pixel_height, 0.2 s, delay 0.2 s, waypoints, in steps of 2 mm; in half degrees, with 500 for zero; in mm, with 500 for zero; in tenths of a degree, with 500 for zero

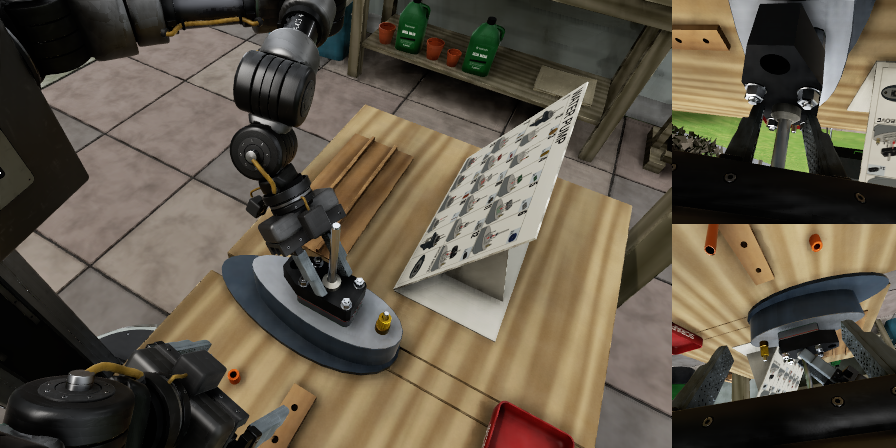R -86 476 157, 35 81 47, -80 0 60, 110. L 20 526 327, 46 74 -49, 73 0 68, 40. Base. Camera 1468, 4 77 63, 100 -5 0

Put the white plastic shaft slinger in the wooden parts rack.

R235381496 L330277470500500500460 B500500500
